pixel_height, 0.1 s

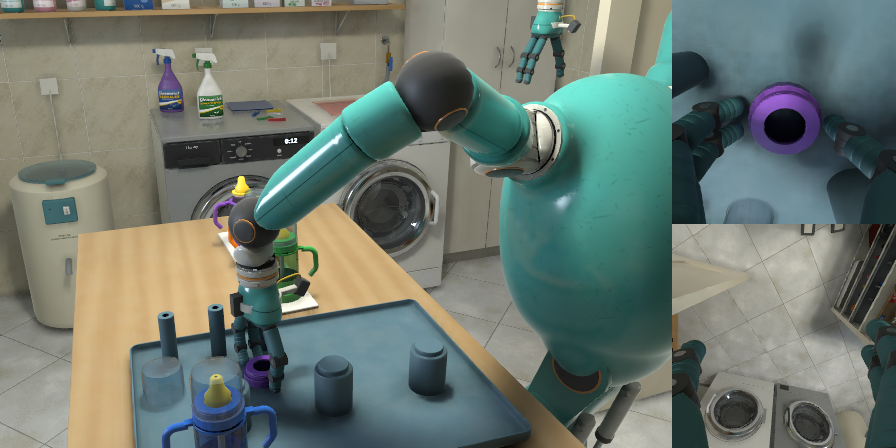R 499 243 1577, 0 100 0, -79 0 -62, 126, tips 0 -75 146, 12 74 147, -12 74 147. L -112 560 816, 0 100 0, 52 0 -85, 66, tips 0 42 146, 12 -40 147, -12 -42 147. Base. Camera 580, 0 37 93, 100 0 0

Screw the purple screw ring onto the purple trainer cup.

R541073338 L262368019500500500477t500488500i500511500m500512500 B500500500
